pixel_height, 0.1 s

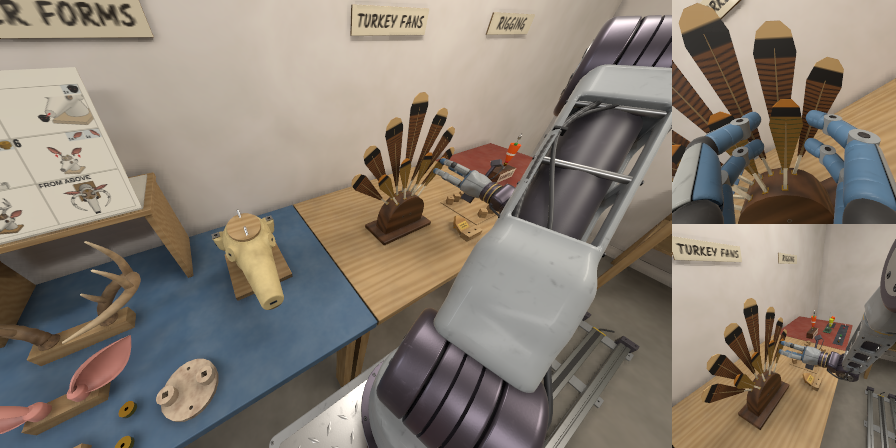R 369 354 694, -50 -1 87, 73 54 42, 50, tips 18 -33 147, 18 33 147, -18 33 147, -18 -33 146. Base. Camera 590, 0 65 76, 100 0 0

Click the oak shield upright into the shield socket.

R445169236500500500501t500499500i500501500m500501500r500499500 B500500500
